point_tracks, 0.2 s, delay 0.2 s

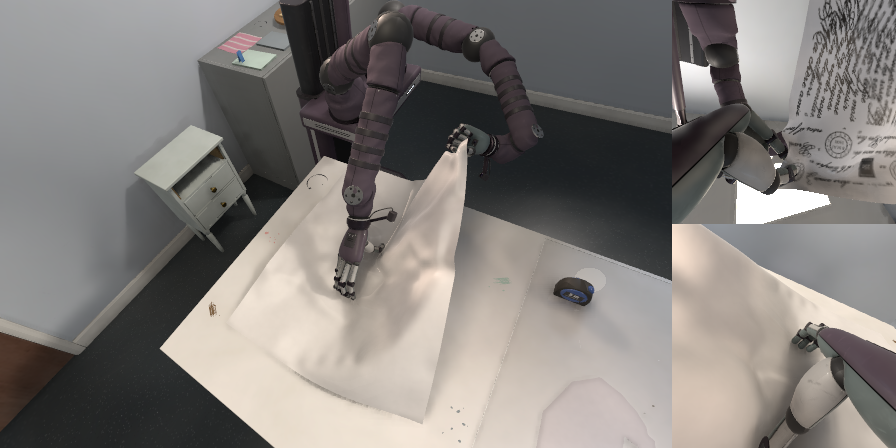R 96 141 940, 35 68 65, -54 71 -45, 114, tips 14 -48 120, 21 134 124, 4 133 124, -12 134 119, -31 134 100. L 316 -195 856, -49 31 -82, 83 44 -33, 0, tips 14 -34 140, 16 -43 141, 7 -38 65, -9 -36 58, -23 -35 52. Camera 1754, -13 -57 -81
0: (355.2, 245.5, 0.862)
1: (379.2, 254.2, 0.971)
2: (356.3, 290.5, 0.910)
3: (0.014, -0.048, 0.120)
4: (0.021, 0.134, 0.124)
5: (0.004, 0.133, 0.124)
6: (-0.012, 0.134, 0.119)
7: (-0.031, 0.134, 0.100)
10: (463.2, 143.6, 0.953)
11: (459.2, 150.0, 0.852)
12: (451.9, 147.3, 0.859)
13: (0.014, -0.034, 0.140)
14: (0.016, -0.043, 0.141)
15: (0.007, -0.038, 0.065)
16: (-0.009, -0.036, 0.058)
17: (-0.023, -0.035, 0.052)

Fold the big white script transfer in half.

0: (357.2, 247.0, 0.863)
1: (382.6, 256.1, 0.968)
2: (359.8, 292.6, 0.907)
3: (0.015, -0.048, 0.121)
4: (0.022, 0.133, 0.124)
5: (0.004, 0.131, 0.125)
7: (-0.031, 0.133, 0.100)
10: (461.4, 140.0, 0.957)
11: (454.0, 144.5, 0.858)
12: (446.6, 142.5, 0.867)
13: (0.015, -0.044, 0.137)
14: (0.017, -0.033, 0.137)
17: (-0.023, -0.035, 0.053)
